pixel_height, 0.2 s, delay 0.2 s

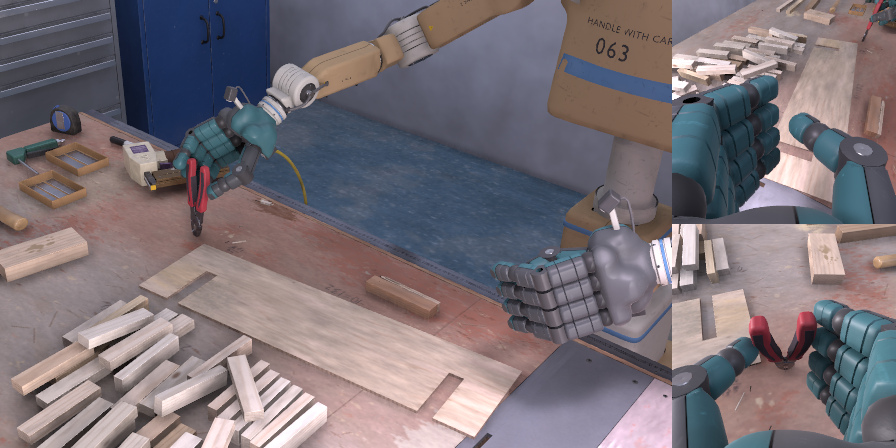R -234 764 1488, -64 55 -53, -63 0 77, 54, tips 0 -41 180, 43 39 183, 14 39 183, -14 39 183, -43 39 183. L 273 654 969, -89 39 22, 23 0 97, 9, tips 0 19 181, 43 -16 184, 14 -16 184, -14 -16 184, -43 -16 184. Camera 886, 1 50 87, 100 -3 0

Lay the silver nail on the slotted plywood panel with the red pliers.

R206175130500499500485t500521495i500491498m500487496r500490498l500491498 L518287233500500500499t500499499i500501500m500501500r500501500l500500500
